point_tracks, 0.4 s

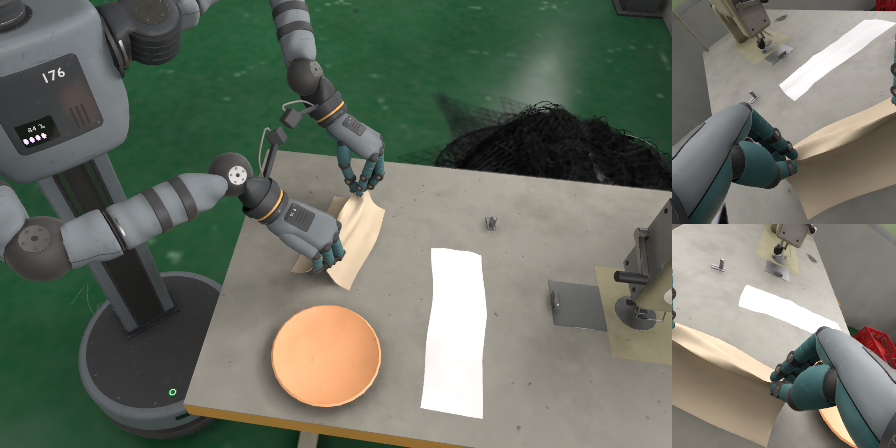R -17 45 891, 17 52 84, 91 24 -33, 0, tips 15 38 125, 22 51 126, 4 52 125, -12 47 122, -27 49 109. L 44 -67 984, 3 78 62, -93 -22 31, 0, tips 14 -36 125, 22 -49 125, 3 -52 125, -12 -47 122, -27 -49 109. Camera 782, 1 -63 -77
0: (310.4, 210.8, 0.791)
1: (319.6, 248.0, 0.895)
2: (330.4, 251.1, 0.888)
3: (0.015, 0.038, 0.125)
4: (0.022, 0.051, 0.126)
5: (0.004, 0.052, 0.125)
6: (-0.012, 0.047, 0.122)
7: (-0.027, 0.049, 0.109)
10: (358.5, 128.7, 0.909)
11: (353.5, 185.5, 0.987)
12: (363.6, 187.6, 0.980)
13: (0.014, -0.036, 0.125)
14: (0.022, -0.049, 0.125)
15: (0.003, -0.052, 0.125)
16: (-0.012, -0.047, 0.122)
17: (-0.027, -0.049, 0.109)

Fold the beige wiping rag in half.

0: (327.6, 196.2, 0.747)
1: (342.9, 239.7, 0.846)
2: (354.2, 242.3, 0.838)
3: (0.016, 0.054, 0.120)
4: (0.021, 0.042, 0.123)
5: (0.004, 0.049, 0.124)
6: (-0.012, 0.048, 0.122)
10: (377.0, 112.6, 0.863)
11: (377.3, 175.2, 0.937)
12: (388.1, 176.3, 0.930)
13: (0.016, -0.053, 0.119)
14: (0.021, -0.041, 0.122)
15: (0.004, -0.048, 0.124)
16: (-0.012, -0.048, 0.122)
